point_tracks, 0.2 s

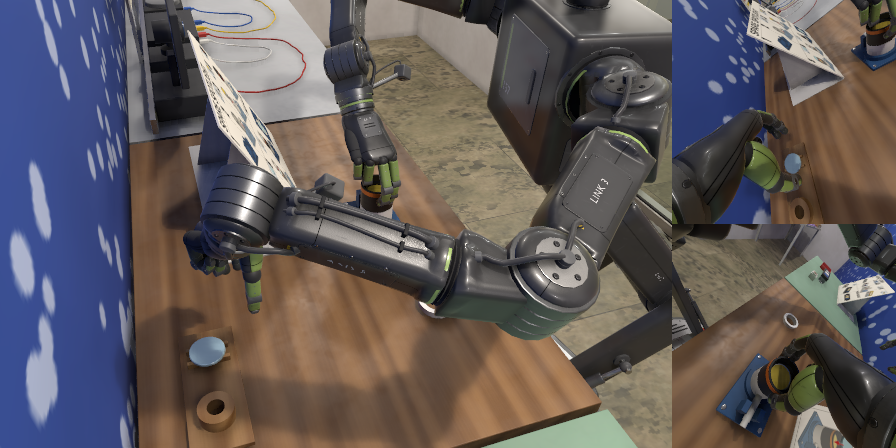R 74 -65 1005, 1 79 62, 39 57 -73, 52, tips 15 14 124, 24 80 125, 5 80 126, -10 43 56, -22 42 51. L -121 75 721, 1 78 62, 48 54 -69, 66, tips 15 -6 124, 24 -87 126, 7 -88 125, -10 -40 66, -21 -39 59. Base. Camera 658, 0 -78 -62
0: (379.0, 127.1, 0.931)
1: (367.5, 176.8, 1.031)
2: (385.3, 197.6, 0.979)
3: (0.015, 0.014, 0.124)
4: (0.024, 0.080, 0.125)
5: (0.005, 0.080, 0.126)
6: (-0.010, 0.043, 0.056)
7: (-0.022, 0.042, 0.051)
10: (228.9, 206.5, 0.647)
11: (253.3, 303.0, 0.692)
12: (228.9, 261.8, 0.751)
13: (0.015, -0.006, 0.124)
14: (0.024, -0.087, 0.126)
15: (0.007, -0.088, 0.125)
16: (-0.010, -0.040, 0.066)
17: (-0.021, -0.039, 0.059)
base: (0.000, 0.000, 0.000)

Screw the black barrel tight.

0: (378.9, 127.6, 0.931)
1: (371.3, 181.4, 1.021)
2: (381.1, 193.4, 0.991)
3: (0.017, 0.035, 0.121)
4: (0.023, 0.069, 0.124)
5: (0.005, 0.072, 0.124)
6: (-0.010, 0.042, 0.056)
10: (228.7, 206.7, 0.647)
11: (253.1, 303.2, 0.691)
12: (228.8, 261.9, 0.751)
13: (0.015, -0.007, 0.124)
16: (-0.010, -0.041, 0.066)
